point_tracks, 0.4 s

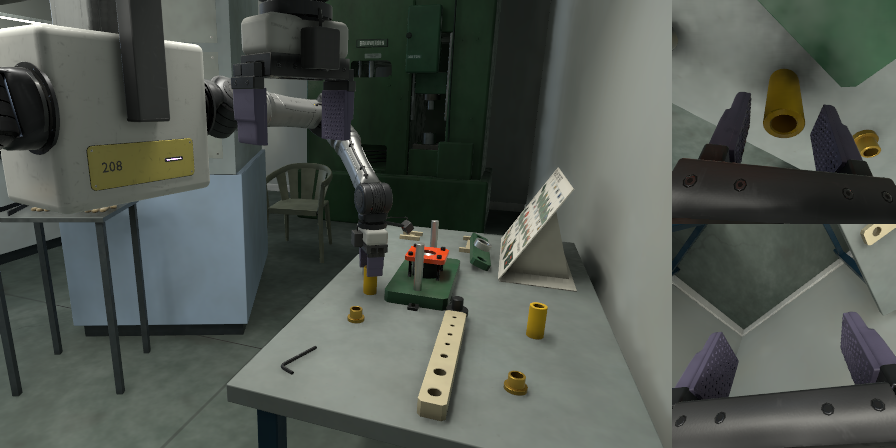R -40 -96 475, -1 97 26, 75 -16 64, 94. L 86 106 1157, -1 97 26, 21 25 -94, 56. Base. Camera 1288, 1 -97 -26
0: (294.9, 0.8, 0.444)
1: (247.4, 130.7, 0.439)
2: (338.0, 127.3, 0.512)
10: (371.4, 218.9, 1.126)
11: (374.3, 271.0, 1.121)
12: (365.6, 260.6, 1.192)
base: (0.000, 0.000, 0.000)

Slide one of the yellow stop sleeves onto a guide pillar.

0: (294.8, 1.0, 0.445)
1: (247.2, 131.0, 0.439)
2: (337.8, 127.5, 0.512)
10: (371.4, 219.0, 1.126)
11: (371.7, 268.1, 1.141)
12: (368.0, 263.6, 1.172)
